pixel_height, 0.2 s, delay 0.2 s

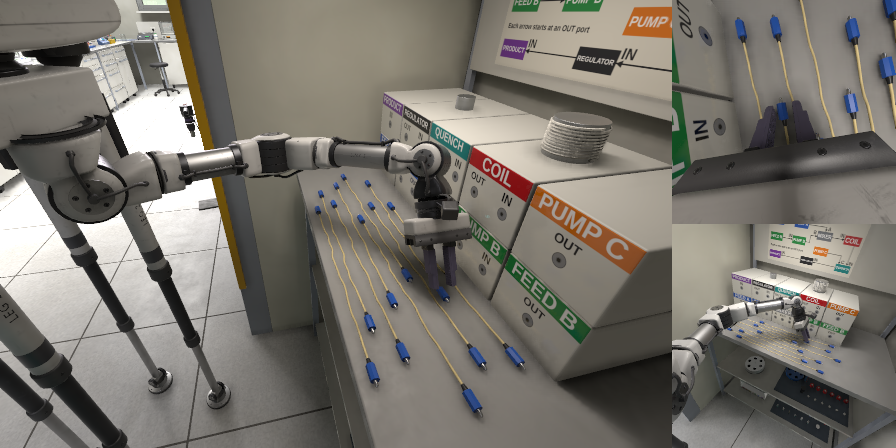R 197 416 421, 12 84 -52, -97 -1 -23, 24. Base. Camera 454, 0 56 83, 100 0 0

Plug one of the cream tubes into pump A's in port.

R444280036500500499500 B500500500
